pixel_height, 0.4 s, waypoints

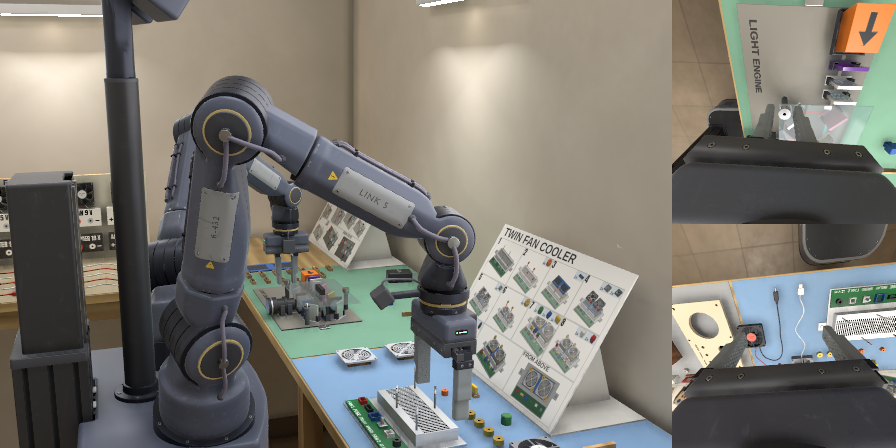R 143 444 949, 0 100 0, -30 0 95, 110. L -131 542 1835, 0 100 0, 97 0 25, 27. Base. Camera 605, 0 21 98, 100 0 0

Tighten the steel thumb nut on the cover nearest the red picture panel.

R440390161 L286278063501501500473 B500500500
